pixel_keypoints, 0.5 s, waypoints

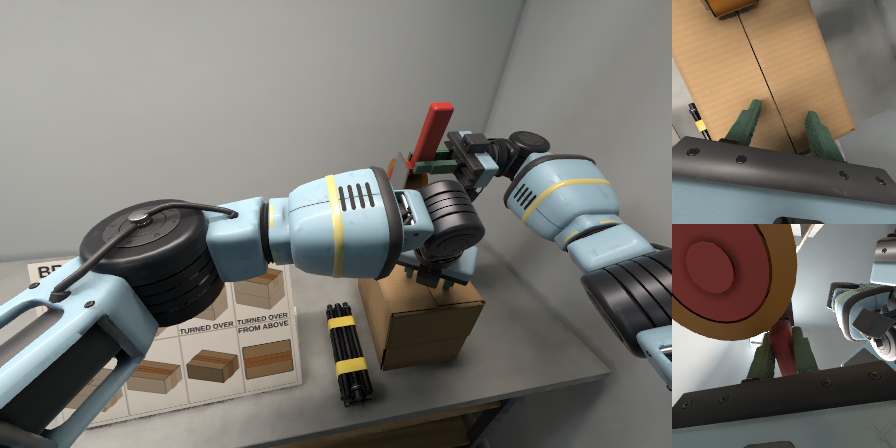R 151 -114 476, -99 9 -12, 14 79 -60, 22. L 173 100 488, 20 51 83, 89 25 -37, 56. Base. Head 0 34. Camera 1361, 0 -83 -56

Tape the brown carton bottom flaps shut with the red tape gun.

R646405474583405461586416487 L598537503613589500568567505 B500500500 E500500
